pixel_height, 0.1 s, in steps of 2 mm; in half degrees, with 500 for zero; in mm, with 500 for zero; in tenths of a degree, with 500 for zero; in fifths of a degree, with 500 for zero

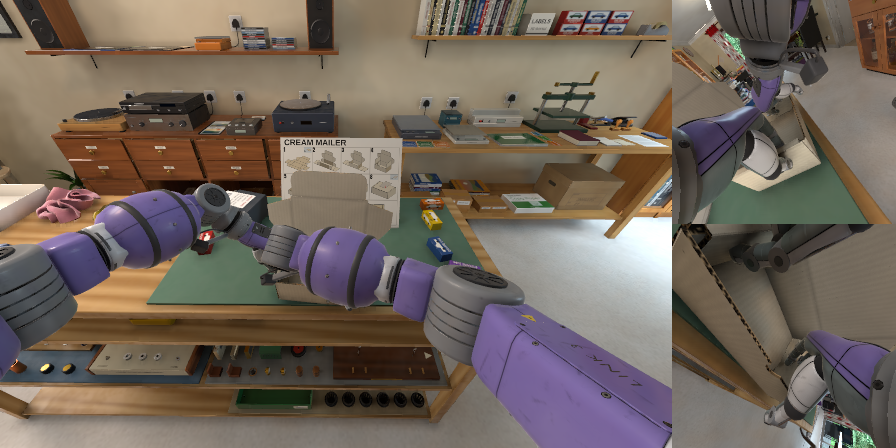R 35 484 370, 58 77 -27, 20 19 96, 50, tips 15 2 124, 15 91 125, 7 44 74, -10 41 66. L -133 468 412, 11 99 1, -99 11 0, 0, tips 15 -40 123, 16 -58 124, 6 -45 63, -10 -43 55. Base. Head 0 38. Camera 1372, 0 62 79, 100 0 0

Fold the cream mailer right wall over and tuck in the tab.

R354290444502500501500t500501500i499501501m500500500r500500499 L279272450500500501500t503466482i509539474m500500500r500501501 B500500500 E499500
